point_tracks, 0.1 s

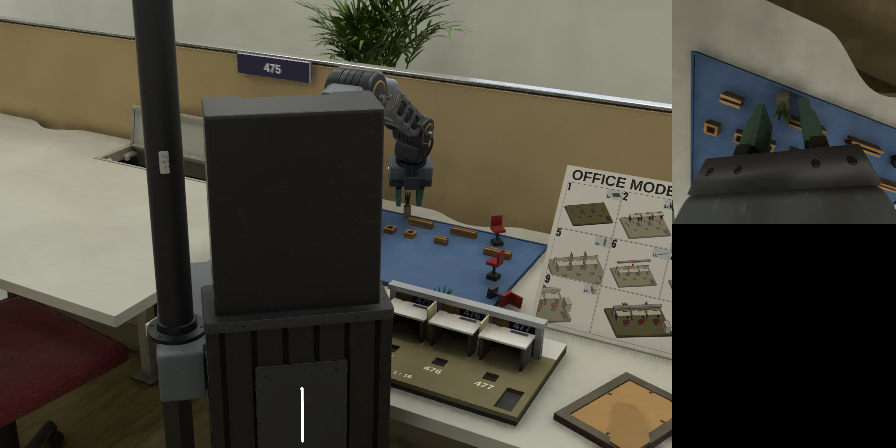R 167 -61 2071, -1 78 63, 100 0 0, 36. Base. Camera 812, 0 -92 -39
0: (410.4, 153.7, 1.995)
1: (395.3, 196.6, 2.071)
2: (419.5, 196.7, 2.071)
base: (0.000, 0.000, 0.000)

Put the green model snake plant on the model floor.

0: (409.8, 160.2, 2.001)
1: (394.7, 202.8, 2.077)
2: (418.8, 202.8, 2.077)
